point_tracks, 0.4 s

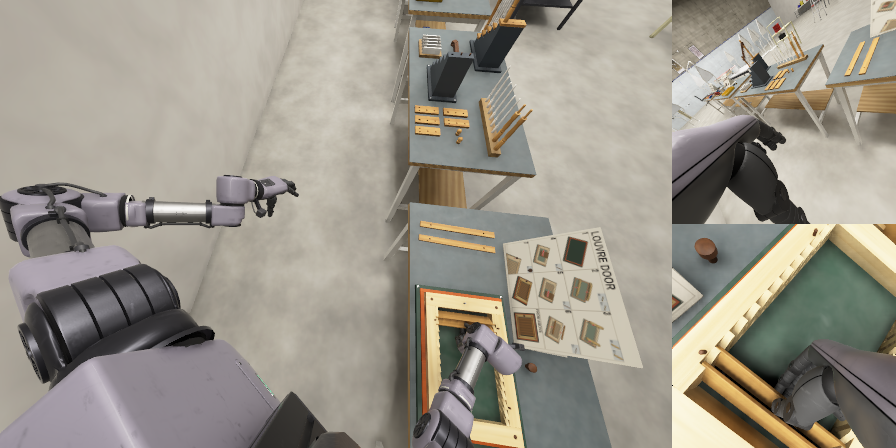R 490 392 842, 10 -37 92, -4 93 38, 3, tips 15 37 124, 21 56 125, 5 55 126, -12 43 56, -28 40 51. L -188 -74 790, 0 40 92, -67 68 -30, 96, tips 15 12 123, 26 -105 124, 5 -106 125, -16 -106 122, -40 -102 103. Base. Camera 954, 0 -40 -92
0: (481.2, 356.8, 0.732)
1: (466.0, 325.0, 0.838)
2: (464.4, 329.7, 0.847)
3: (0.015, 0.037, 0.124)
4: (0.021, 0.056, 0.125)
5: (0.005, 0.055, 0.126)
6: (-0.012, 0.043, 0.056)
7: (-0.028, 0.040, 0.051)
10: (273.0, 182.9, 0.680)
11: (269.1, 213.0, 0.773)
12: (293.6, 191.6, 0.808)
13: (0.015, 0.012, 0.123)
14: (0.026, -0.105, 0.124)
15: (0.005, -0.106, 0.125)
16: (-0.016, -0.106, 0.122)
17: (-0.040, -0.102, 0.103)
base: (0.000, 0.000, 0.000)

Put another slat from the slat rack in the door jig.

0: (481.1, 356.8, 0.732)
1: (466.2, 324.1, 0.837)
2: (464.0, 330.5, 0.849)
3: (0.015, 0.033, 0.124)
4: (0.021, 0.060, 0.125)
5: (0.005, 0.059, 0.126)
6: (-0.012, 0.042, 0.056)
7: (-0.027, 0.040, 0.051)
10: (273.0, 182.8, 0.680)
11: (269.1, 212.9, 0.773)
12: (293.6, 191.6, 0.808)
